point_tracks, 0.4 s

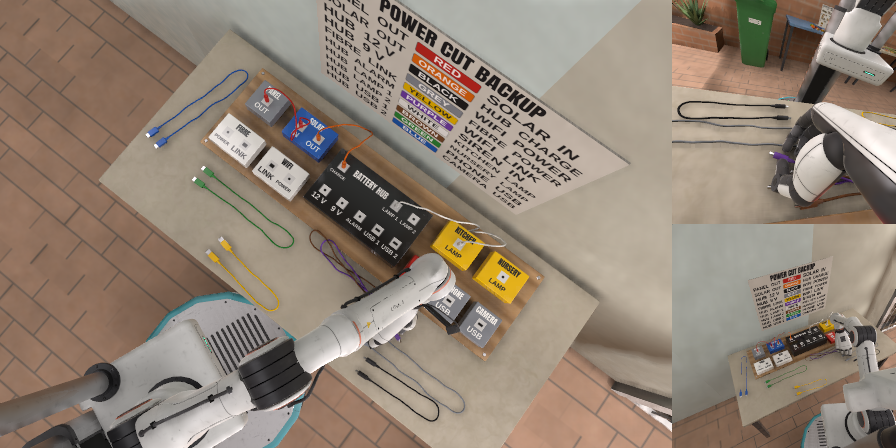R 157 291 1246, 22 37 91, -87 49 1, 5, tips 24 48 154, 25 86 157, 9 62 105, -14 57 94, -30 55 85. Base. Camera 1277, 0 -15 -99
0: (388.7, 324.8, 1.137)
1: (397.8, 330.0, 1.246)
2: (389.6, 334.6, 1.246)
3: (0.024, 0.048, 0.154)
4: (0.025, 0.086, 0.157)
5: (0.009, 0.062, 0.105)
6: (-0.014, 0.057, 0.094)
7: (-0.030, 0.055, 0.085)
base: (0.000, 0.000, 0.000)

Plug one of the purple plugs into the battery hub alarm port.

0: (389.1, 325.1, 1.138)
1: (397.9, 330.1, 1.247)
2: (389.9, 334.5, 1.248)
7: (-0.030, 0.056, 0.085)
